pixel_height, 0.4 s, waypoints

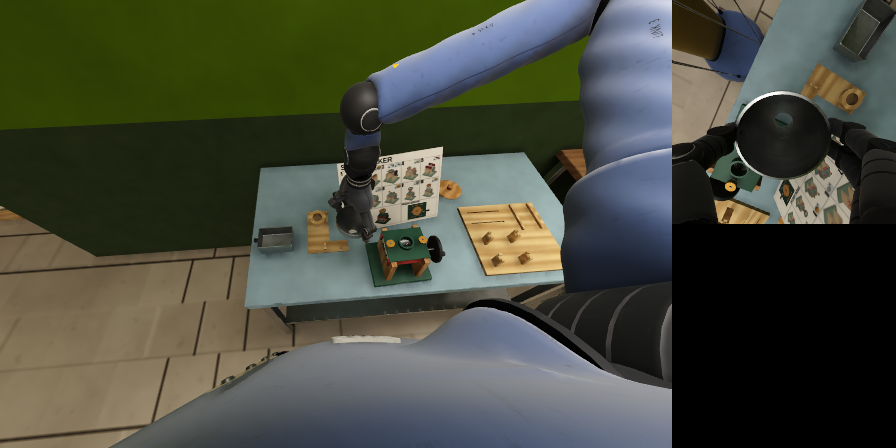R 53 627 416, 0 100 1, -50 -1 86, 105, tips 0 -66 177, 15 62 178, -15 62 178. Base. Camera 895, 0 84 54, 100 0 0

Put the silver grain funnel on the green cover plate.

R408221279500500499485t500518500i500485500m500485500 B500500500
